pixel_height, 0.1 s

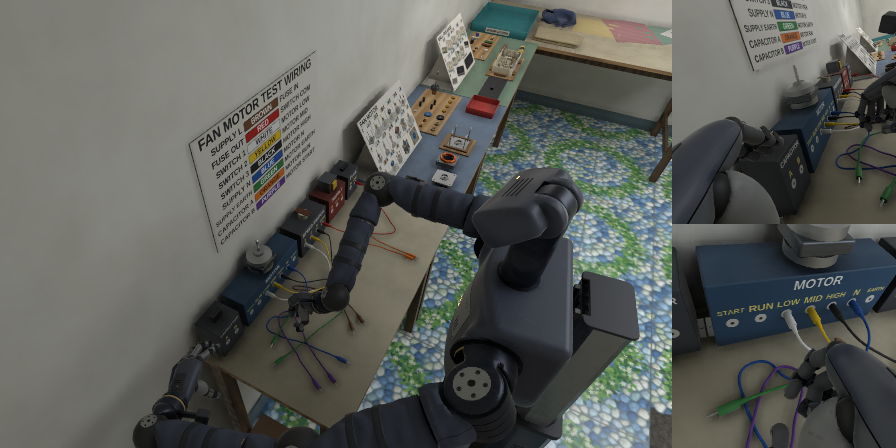R -110 1098 702, -34 90 -26, -38 12 92, 13, tips 17 27 107, 17 67 108, 7 43 74, -10 40 66, -21 39 60. L -283 1013 510, 36 80 48, 13 47 -87, 96, tips 15 12 123, 21 -106 124, 4 -106 125, -13 -107 122, -28 -104 102. Camera 1166, 1 70 71, 100 -1 0

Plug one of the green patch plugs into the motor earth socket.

R289334053504484503501t500500500i500501500m500500500r500500500l500500500 L214370152500500500500
